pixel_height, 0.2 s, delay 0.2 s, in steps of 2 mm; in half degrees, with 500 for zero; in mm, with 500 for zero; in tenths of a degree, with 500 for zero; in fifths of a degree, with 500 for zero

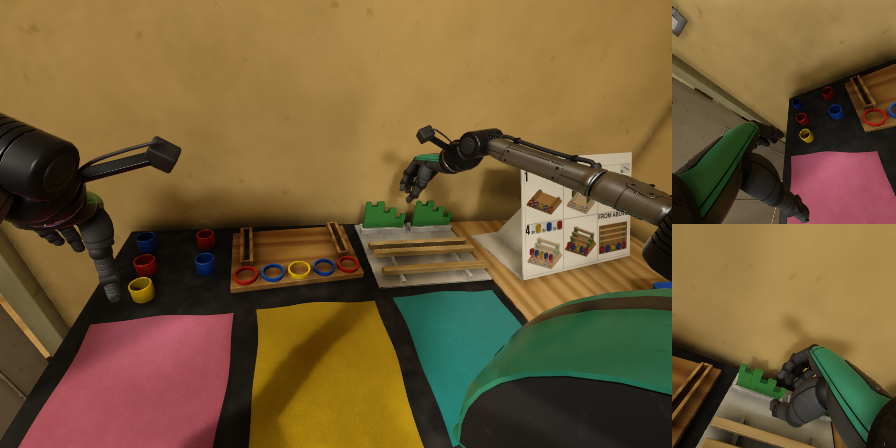R 211 337 655, -28 96 7, -7 -9 99, 31, tips 15 24 124, 21 70 125, 4 70 125, -12 70 122, -27 73 109. L -280 291 293, 0 100 0, 61 0 -79, 96, tips 15 12 123, 21 -106 124, 4 -106 125, -13 -107 122, -28 -104 102. Base. Head -38 28. Camera 1298, 5 56 82, 100 -9 0

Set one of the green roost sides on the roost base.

R397191481495489503499i500499500l500500500 L106263503 B500500500
